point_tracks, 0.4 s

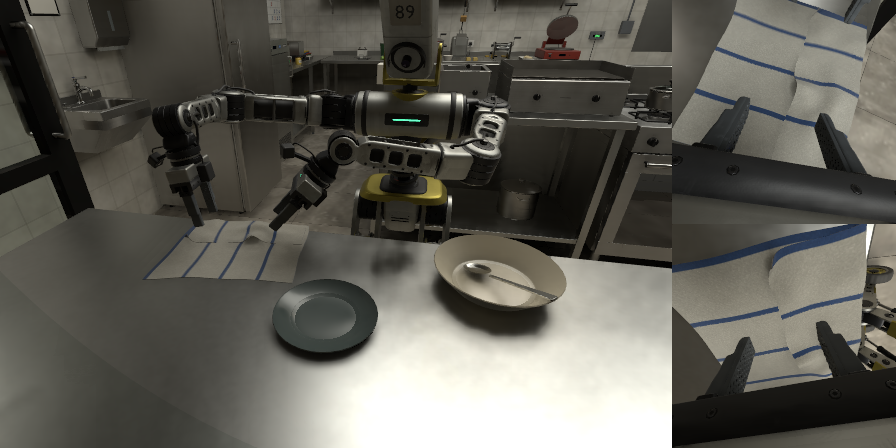R -294 -23 834, 17 89 42, 10 -44 89, 66. L -128 -16 814, -68 67 30, -4 -44 90, 70. Camera 453, -1 -88 -48
0: (186.4, 161.6, 0.784)
1: (196.1, 221.1, 0.795)
2: (211.9, 205.3, 0.872)
10: (313.1, 177.1, 0.778)
11: (278.9, 207.3, 0.854)
12: (274.6, 224.6, 0.774)

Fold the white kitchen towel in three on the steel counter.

0: (187.1, 169.0, 0.743)
1: (184.5, 231.1, 0.760)
2: (198.1, 214.3, 0.833)
10: (323.6, 186.8, 0.747)
11: (285.9, 217.8, 0.818)
12: (284.3, 235.9, 0.745)
